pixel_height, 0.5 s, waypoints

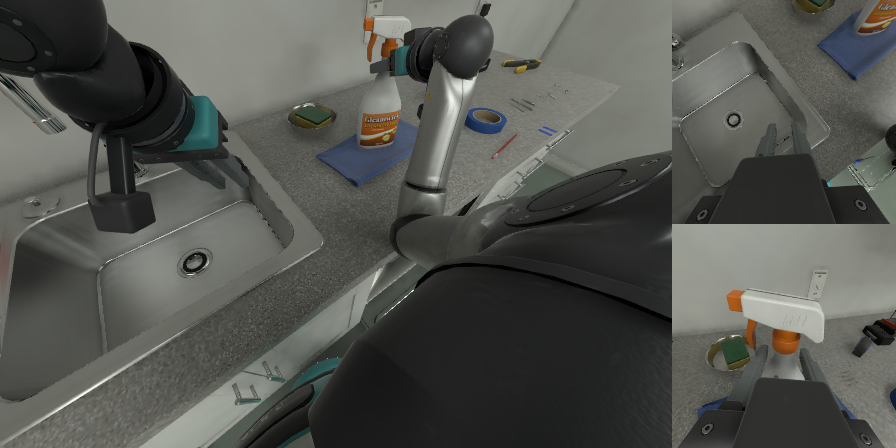R 110 184 565, -24 37 90, 96 -1 27, 46. L -149 215 238, -3 89 46, 99 -1 10, 22. Camera 378, 0 80 60, 100 0 0

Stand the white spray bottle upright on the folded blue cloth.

R392066203502500500500 L229179163
